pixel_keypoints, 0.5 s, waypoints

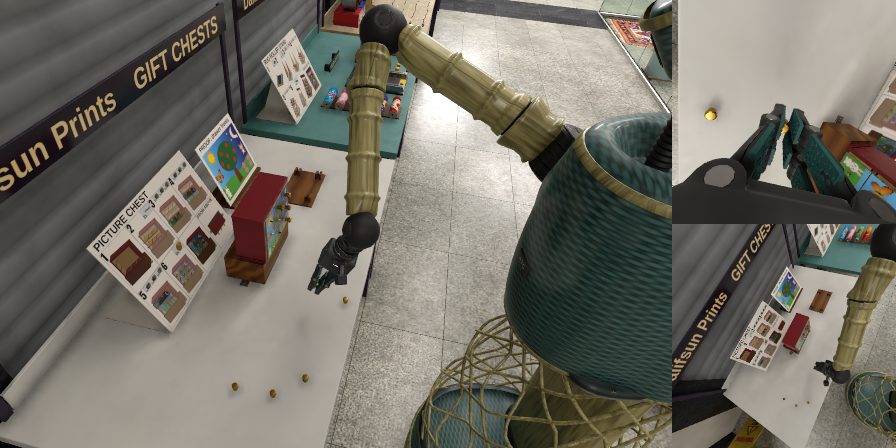R -48 154 1187, -46 60 65, -86 -49 -16, 9. Base. Camera 987, 5 -75 -66

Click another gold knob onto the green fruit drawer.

R510522550474540530470532526 B500500500
